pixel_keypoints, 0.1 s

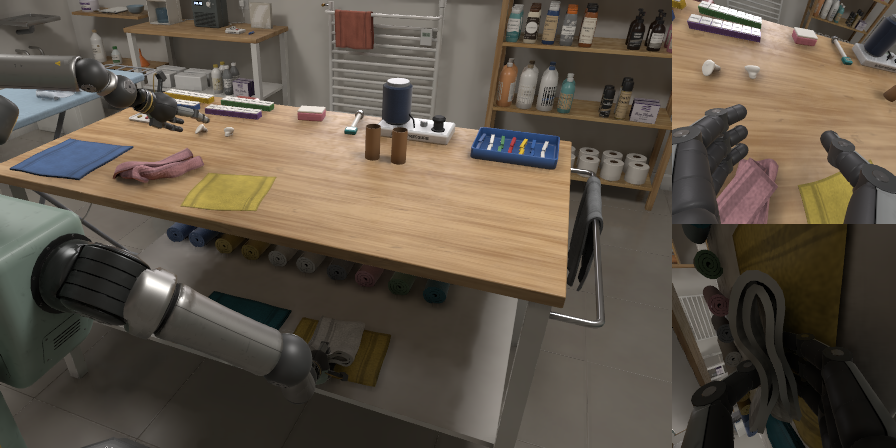R -31 399 1533, 24 5 97, -15 99 -2, 10, tips 0 -23 146, 23 4 147, 0 5 147, -23 2 147. L -403 -289 1444, 49 12 86, 87 6 -50, 76, tips 0 48 145, 23 -46 147, 0 -46 147, -23 -46 147. Camera 1466, -1 -86 -51

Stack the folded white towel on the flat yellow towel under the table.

R478710499490688500488708499t500497498i500516500m500513500r500518500 L321324500367343501344345499t500500500i500501500m500500500r500500500
